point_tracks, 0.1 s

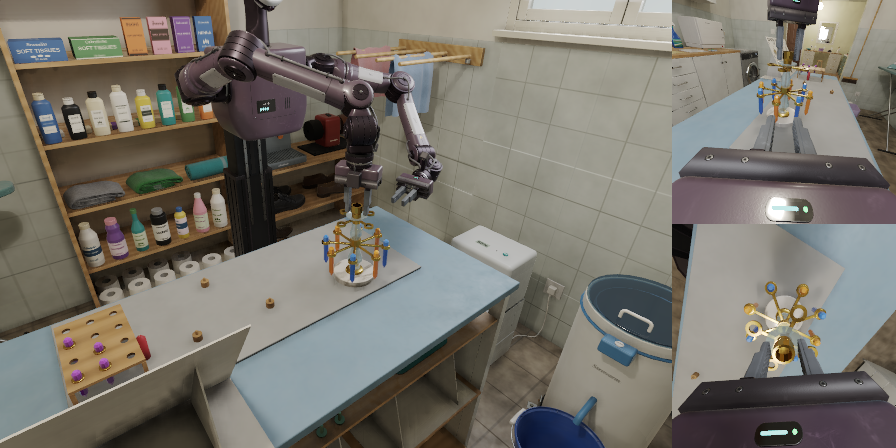R 55 -40 1052, -1 87 49, 93 19 -31, 38. L 196 -73 1243, -60 52 -61, -80 -30 52, 25. Base. Camera 1521, 1 -87 -49
0: (358.0, 164.3, 0.993)
1: (345.5, 205.6, 1.061)
2: (366.8, 209.6, 1.043)
10: (416.9, 181.3, 1.316)
11: (392.2, 197.4, 1.255)
12: (405.0, 201.3, 1.231)
base: (0.000, 0.000, 0.000)

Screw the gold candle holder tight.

0: (358.1, 164.6, 0.993)
1: (345.0, 208.5, 1.048)
2: (367.0, 207.5, 1.055)
10: (416.9, 181.3, 1.316)
11: (392.2, 197.4, 1.255)
12: (405.0, 201.4, 1.232)
